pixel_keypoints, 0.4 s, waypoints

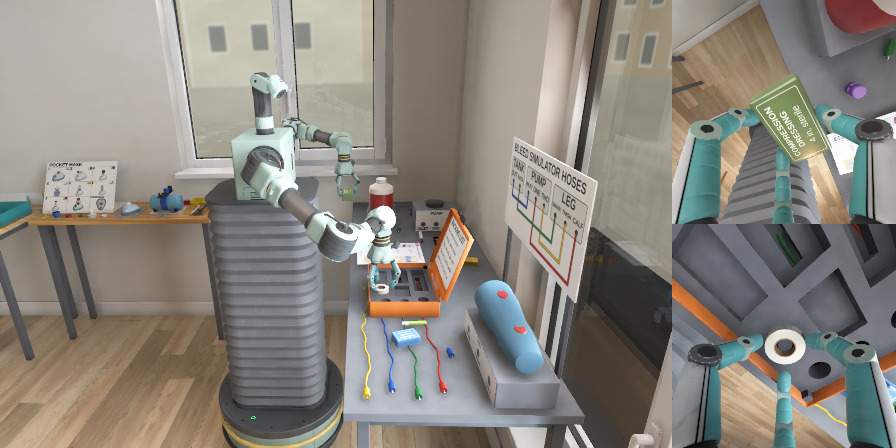R 157 205 1572, 3 93 35, 30 33 -89, 56, tips 0 -36 147, 31 19 147, -31 18 147. L 43 -157 2164, 3 93 36, 100 -4 3, 66, tips 0 47 147, 32 -20 146, -32 -21 146. Base. Camera 828, -3 -93 -35

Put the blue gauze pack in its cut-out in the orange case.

R549537459544579458552592463t500500500i500500500m500500500 L507414500515450500501451500t500489499i500506499m502508499 B500500500
